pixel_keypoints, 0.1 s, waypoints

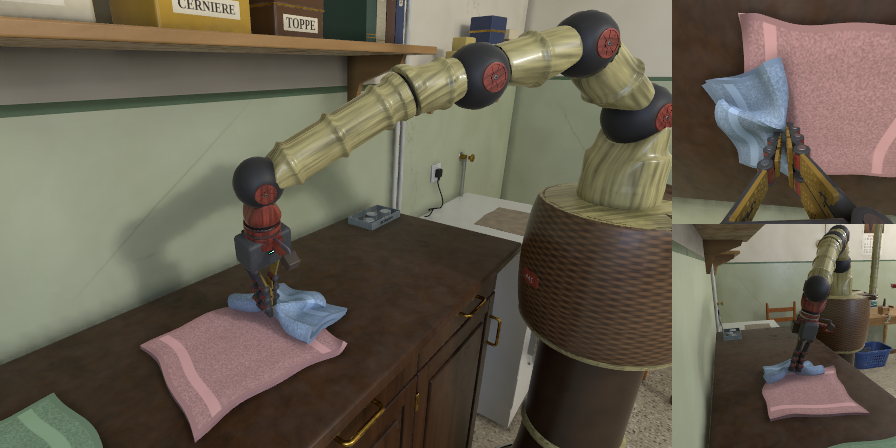R -136 157 814, -4 81 59, -71 39 -59, 5. Camera 493, -1 -93 -36

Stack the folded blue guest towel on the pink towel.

R427549497443605511417629482
